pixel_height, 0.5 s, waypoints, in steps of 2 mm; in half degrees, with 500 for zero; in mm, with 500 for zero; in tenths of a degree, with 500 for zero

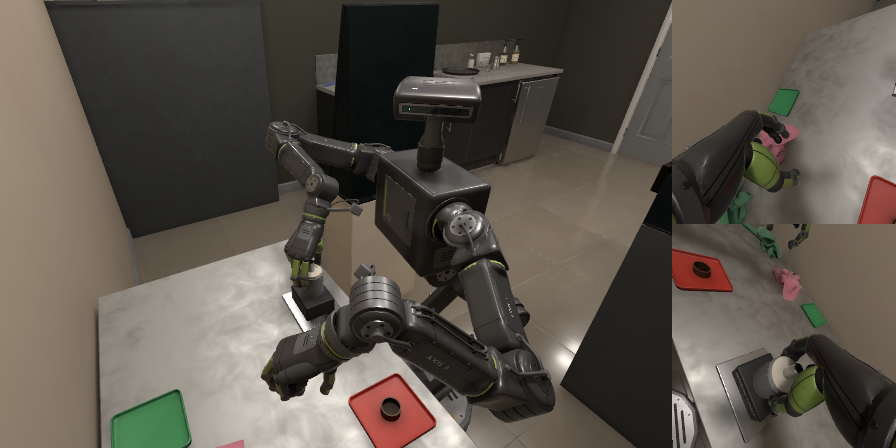R -69 592 709, 1 100 1, -45 1 -89, 52, tips 14 13 124, 24 80 125, 6 79 125, -10 40 59, -21 39 53. L -55 523 359, 0 100 0, 99 0 -13, 50, tips 16 -14 124, 24 -80 125, 6 -80 125, -10 -40 66, -22 -39 60. Base. Camera 1523, 0 53 85, 100 1 0

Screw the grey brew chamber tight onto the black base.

R310275466500617502485t504515498i500494499m500494499r500501497l500501498 L303384500500500500501t500500500m500500500r500500500l500499499 B500500500
